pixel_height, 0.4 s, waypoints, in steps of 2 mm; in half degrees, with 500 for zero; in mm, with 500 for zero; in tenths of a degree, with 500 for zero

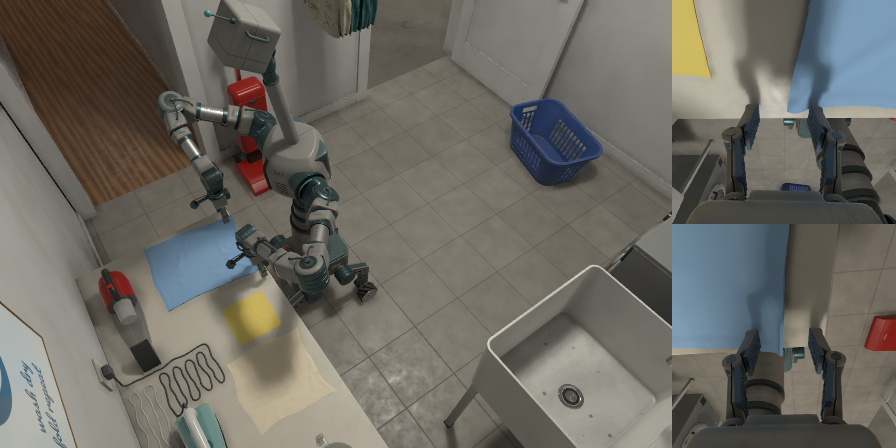R -453 1520 1193, 0 100 1, -53 -1 85, 55. L -278 1520 943, 6 100 5, -52 -1 85, 55. Base. Camera 2310, 0 80 60, 100 0 0

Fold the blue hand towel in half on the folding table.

R216207412500500500500 L257266412497500503500 B500500500
